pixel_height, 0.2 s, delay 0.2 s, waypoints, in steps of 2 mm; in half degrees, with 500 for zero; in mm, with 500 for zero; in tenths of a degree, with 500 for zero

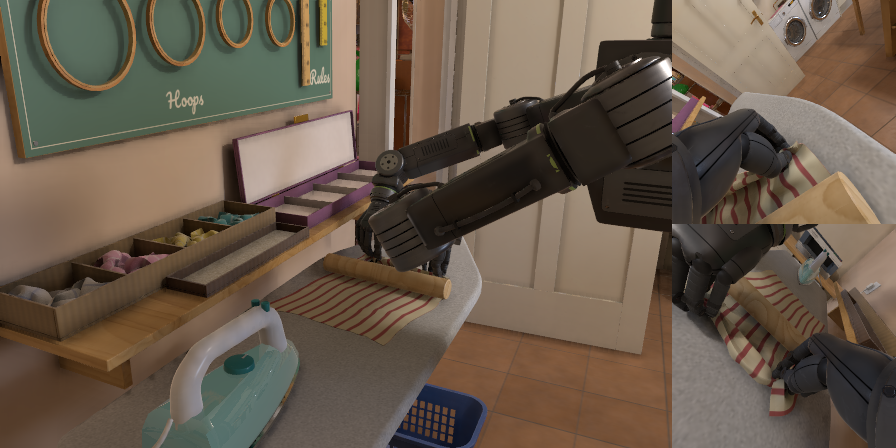R 91 460 1222, 0 100 0, -50 0 -86, 0, tips 13 49 99, 19 44 106, 3 39 103, -10 38 103, -23 40 92. L 214 475 1124, 2 100 3, -50 4 -86, 0, tips 11 -39 100, 14 -50 105, 3 -47 104, -11 -45 102, -24 -47 92. Base. Camera 1366, 0 30 95, 100 0 0

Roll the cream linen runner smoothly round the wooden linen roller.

R377253453500499500500t507526477i496474485m502492494l500500500 L438279443499500501501t506477486i503519493m501508497r500502500l500501500 B500500500
